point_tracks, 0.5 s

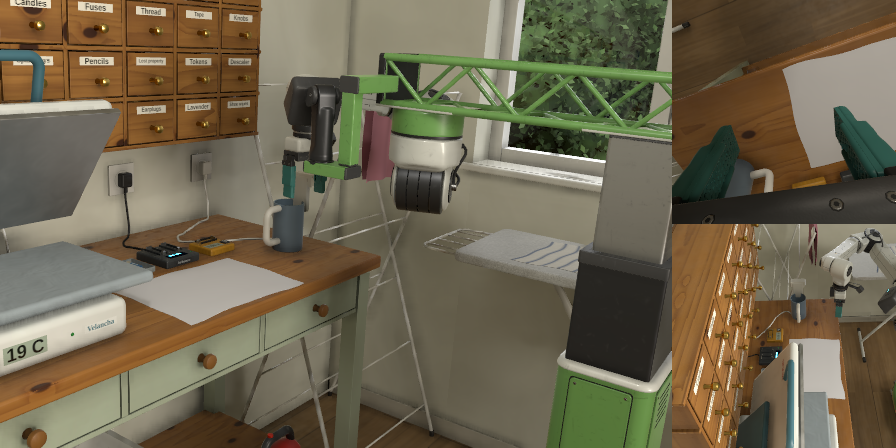R -73 -79 1695, -6 97 25, -69 14 -71, 87. Camera 579, 6 -97 -25
0: (305.8, 137.0, 1.665)
1: (319.8, 186.2, 1.733)
2: (286.3, 191.4, 1.657)

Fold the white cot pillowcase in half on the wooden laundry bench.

0: (299.4, 166.8, 1.669)
1: (311.7, 217.1, 1.715)
2: (281.4, 218.7, 1.682)
